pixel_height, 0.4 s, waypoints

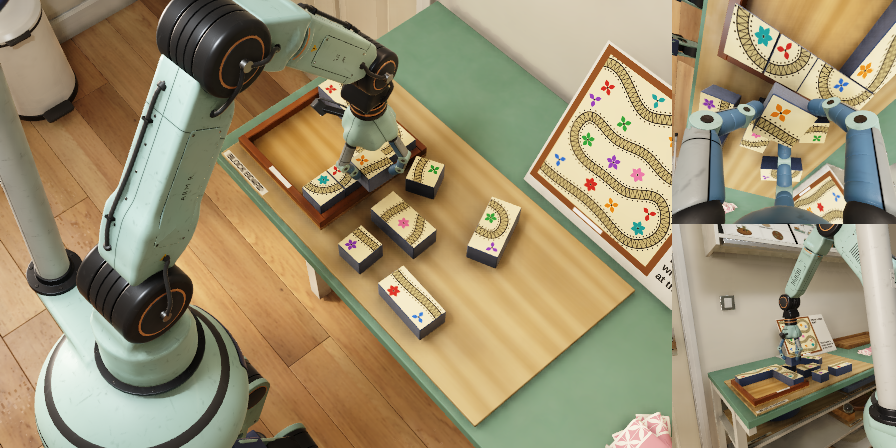R -20 1225 887, 0 100 0, 80 0 61, 58, tips 0 -34 146, 33 20 146, -33 20 146. Base. Camera 1345, -6 85 53, 100 7 0

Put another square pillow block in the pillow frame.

R349156121501552500485t500507498i480494494m519493494 B500500500
